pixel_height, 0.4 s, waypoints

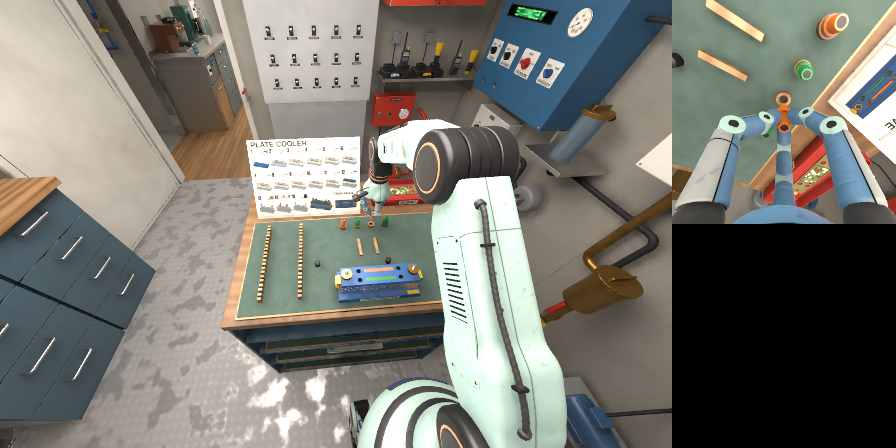R 136 588 577, 0 100 0, -9 0 100, 9, tips 0 -12 146, 11 6 146, -12 7 146. Base. Head -5 49. Camera 680, 0 75 66, 100 0 0

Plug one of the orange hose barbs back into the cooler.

R377207143499495500491t500515492i480488487m520488487 B500500500
